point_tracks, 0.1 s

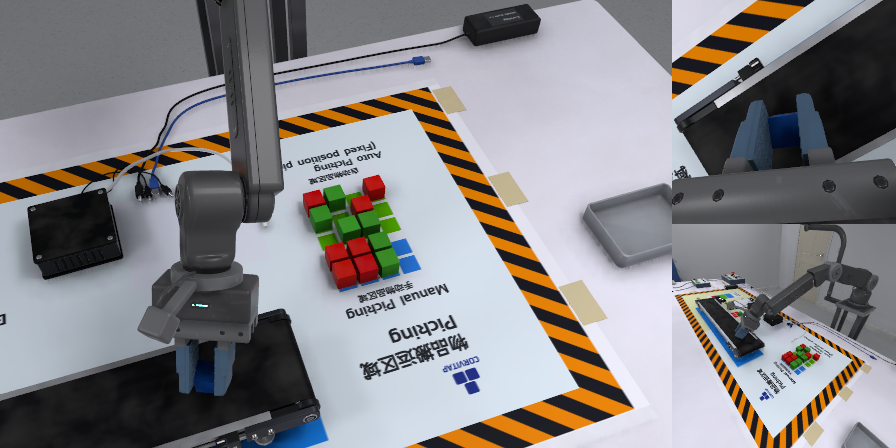R -133 155 701, -5 97 24, -100 -7 4, 24. Camera 731, 1 -62 -78
0: (206.2, 262.4, 0.672)
1: (226.6, 376.1, 0.700)
2: (183.9, 372.9, 0.702)

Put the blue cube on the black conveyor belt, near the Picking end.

0: (206.2, 261.6, 0.672)
1: (237.3, 376.1, 0.700)
2: (173.4, 371.3, 0.703)
